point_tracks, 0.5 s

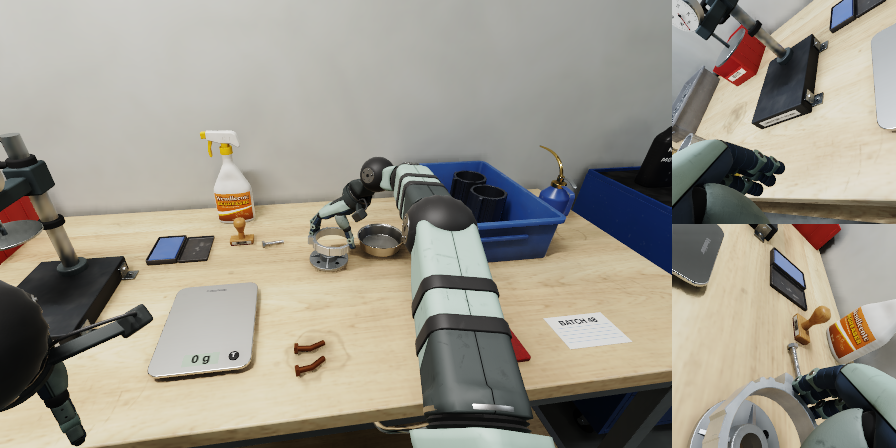R -9 37 799, 0 86 50, -90 -22 38, 81, tips 13 -12 102, 18 91 102, 4 90 105, -10 90 102. L -289 187 355, 0 86 50, 80 31 -52, 81, tips 13 10 103, 18 -89 104, 3 -89 105, -11 -90 102. Camera 513, 0 -86 -51
0: (330.7, 192.1, 0.739)
1: (350.7, 244.1, 0.780)
2: (312.3, 233.7, 0.818)
3: (0.013, -0.012, 0.102)
4: (0.018, 0.091, 0.102)
5: (0.004, 0.090, 0.105)
6: (-0.010, 0.090, 0.102)
10: (-1.1, 320.4, 0.294)
11: (75.5, 434.0, 0.328)
12: (39.6, 377.2, 0.381)
13: (0.013, 0.010, 0.103)
14: (0.018, -0.089, 0.104)
15: (0.003, -0.089, 0.105)
16: (-0.011, -0.090, 0.102)

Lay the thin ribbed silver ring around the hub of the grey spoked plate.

0: (325.8, 199.7, 0.755)
1: (344.3, 250.1, 0.796)
2: (309.3, 239.9, 0.834)
3: (0.011, 0.006, 0.105)
4: (0.018, 0.079, 0.106)
5: (0.003, 0.079, 0.106)
6: (-0.011, 0.084, 0.104)
10: (-1.2, 320.6, 0.294)
11: (75.6, 434.1, 0.328)
12: (39.6, 377.3, 0.381)
